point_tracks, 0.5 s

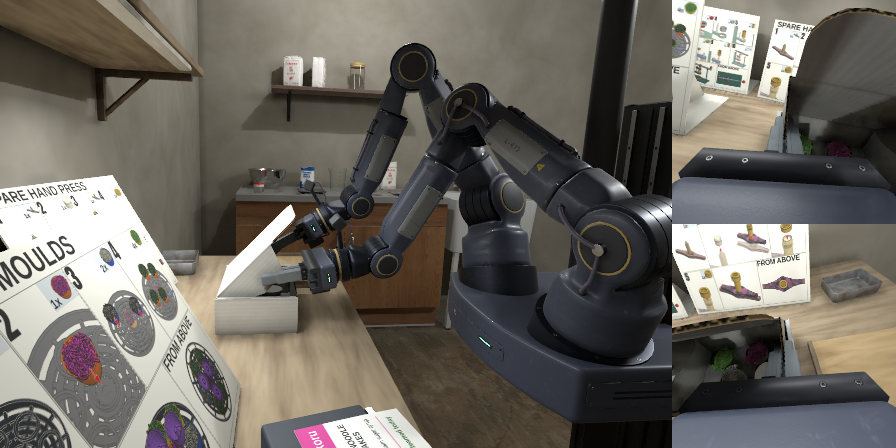R -147 55 1013, -87 48 -2, -8 -10 99, 3. L -128 101 818, -97 16 -18, -21 -24 95, 3. Base. Camera 346, 3 -98 -17
0: (317.0, 221.9, 1.015)
1: (271.2, 247.7, 1.002)
2: (271.9, 246.2, 1.024)
10: (329.1, 265.2, 0.839)
11: (266.2, 274.8, 0.828)
12: (267.0, 279.1, 0.807)
base: (0.000, 0.000, 0.000)

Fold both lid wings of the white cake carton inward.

0: (317.1, 221.8, 1.015)
1: (270.7, 249.2, 0.980)
2: (272.6, 244.8, 1.046)
10: (328.9, 265.5, 0.839)
11: (266.0, 275.2, 0.830)
12: (266.9, 280.1, 0.806)
